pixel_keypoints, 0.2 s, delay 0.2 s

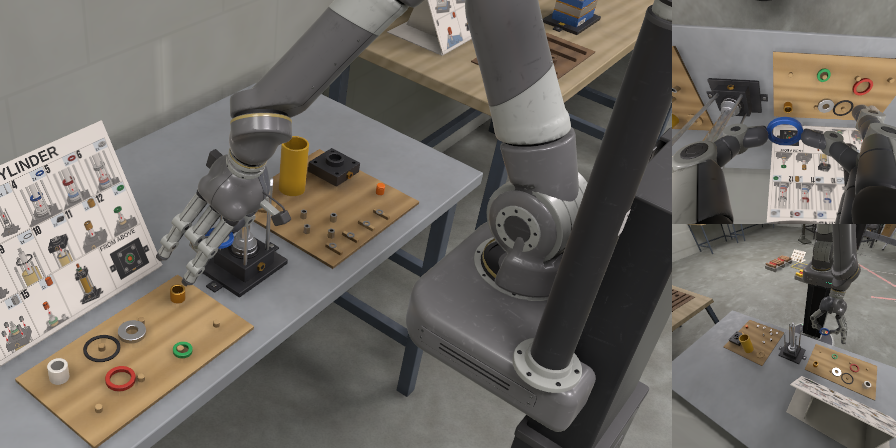R -194 21 1415, -31 62 72, -62 44 -65, 40, tips 0 -32 158, 30 97 175, 0 31 160, -30 97 175. Base. Camera 1101, 10 -78 -62

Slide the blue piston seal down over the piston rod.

R413360516407426512389442519t500505498i500498501m500493498r500497501
